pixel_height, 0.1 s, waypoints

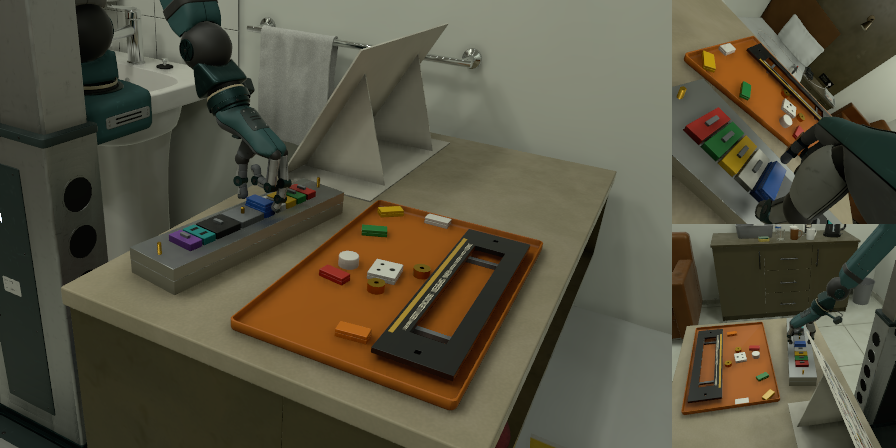R -92 410 950, -5 100 -6, 80 0 -60, 34, tips 15 13 124, 15 81 125, 7 43 73. Base. Camera 475, 3 43 90, 100 -6 0

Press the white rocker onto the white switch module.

R260185085500500500501t500500500i500500500m500500501 B501500500
